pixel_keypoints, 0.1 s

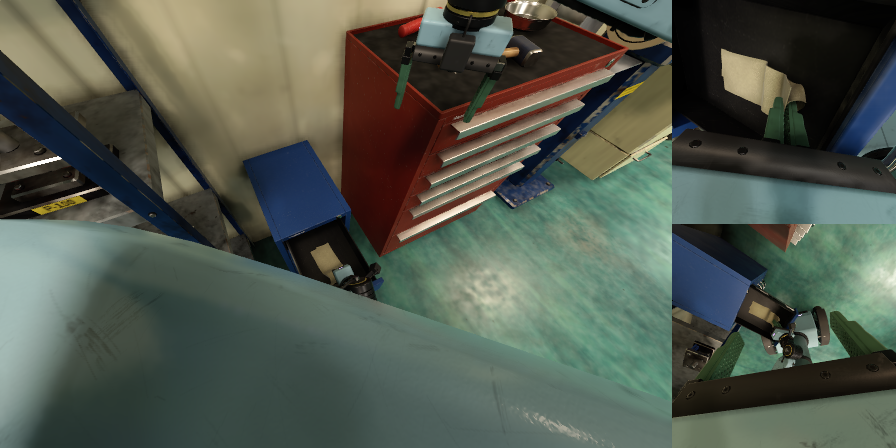R 170 -205 403, 0 50 86, 95 28 -16, 110. L 13 179 741, -21 6 98, 39 92 3, 4. Camera 1289, 0 -50 -86

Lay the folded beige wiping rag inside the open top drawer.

L513593498506590498501573498
